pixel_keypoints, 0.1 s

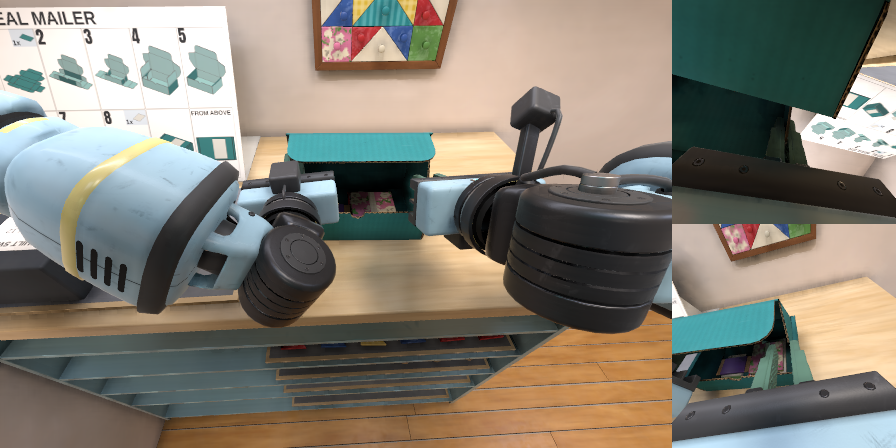R 126 -55 353, -10 -34 93, 99 -8 8, 18. L -63 -92 392, -9 -67 74, -99 11 -1, 2. Base. Head -3 46. Camera 1179, 0 -70 -72

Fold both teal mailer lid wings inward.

R651474485579442493607439493 L454484502451408501462406501 B500500500
